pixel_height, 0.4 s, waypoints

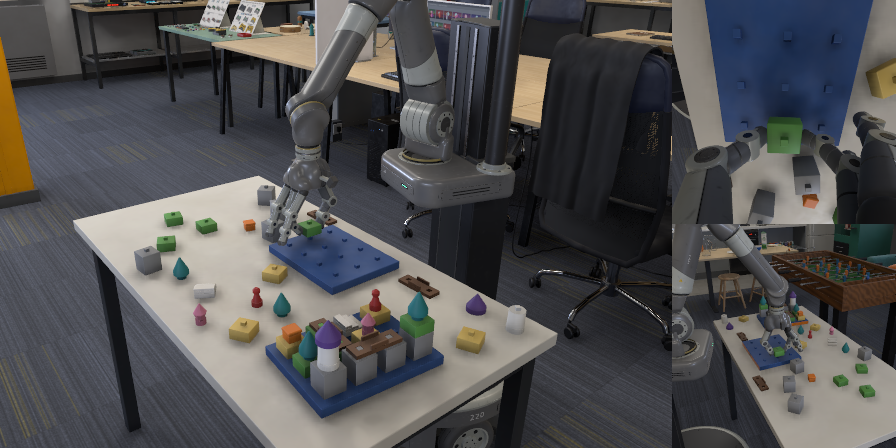R -66 619 1348, 0 100 0, -80 0 -60, 39, tips 0 -32 176, 30 98 175, 0 30 178, -30 95 177. Base. Camera 684, 0 42 91, 100 0 0

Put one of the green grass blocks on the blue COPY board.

R308224062500500500485t500509498i500500500m500485496r500500499 B500500500
